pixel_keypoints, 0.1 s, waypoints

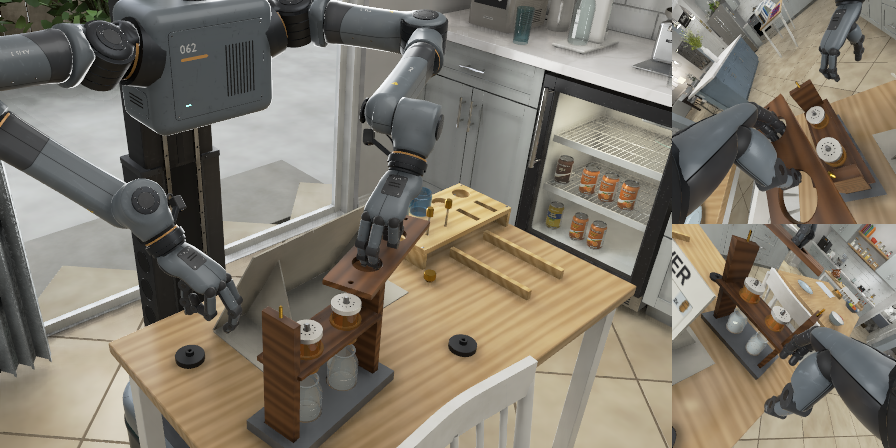R -212 151 1132, -3 86 51, 91 23 -34, 65, tips 17 6 124, 27 87 125, 6 87 125, -13 40 66. L 72 43 1133, -2 86 52, 45 -45 77, 52, tips 17 -12 124, 27 -81 125, 6 -80 125, -13 -42 57. Base. Camera 937, 3 -86 -51

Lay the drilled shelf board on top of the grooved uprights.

R369544500354623499395643500t500501500i500499500m500499500r500501499 L529448486534530482519556492t502475496i499512499m500512497r500501501 B500500500
